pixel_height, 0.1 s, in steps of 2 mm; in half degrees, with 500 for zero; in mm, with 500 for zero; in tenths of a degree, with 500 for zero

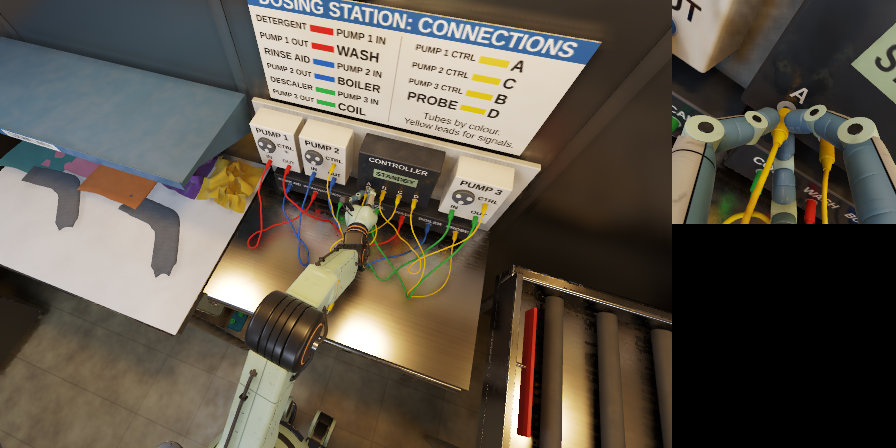R 79 826 560, 22 22 95, 97 -9 -21, 6, tips 0 -12 145, 8 4 143, -10 5 144. Base. Camera 1909, -2 88 48, 100 2 0

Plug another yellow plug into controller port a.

R366192541500500500521t499527482i470482472m530481473
